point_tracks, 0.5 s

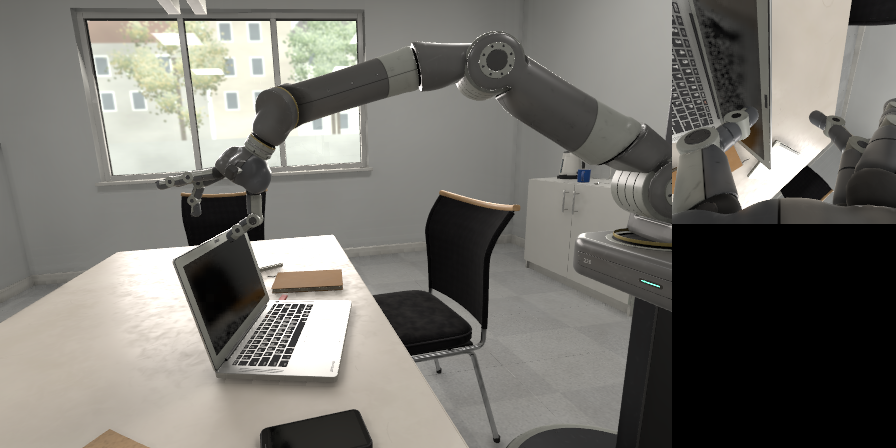R -261 -8 779, -56 80 24, -82 -57 -2, 70, tips 0 -48 175, 30 125 157, 0 46 176, -30 125 157. Camera 1120, -5 -98 -20
0: (242.1, 173.7, 0.751)
1: (231.7, 231.2, 0.780)
2: (197.5, 207.7, 0.779)
3: (0.000, -0.048, 0.175)
4: (0.030, 0.125, 0.157)
5: (0.000, 0.046, 0.176)
6: (-0.030, 0.125, 0.157)

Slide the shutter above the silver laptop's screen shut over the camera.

0: (228.9, 175.7, 0.753)
1: (222.8, 234.0, 0.781)
2: (187.5, 212.7, 0.781)
3: (0.000, -0.048, 0.174)
4: (0.030, 0.125, 0.156)
6: (-0.030, 0.124, 0.157)
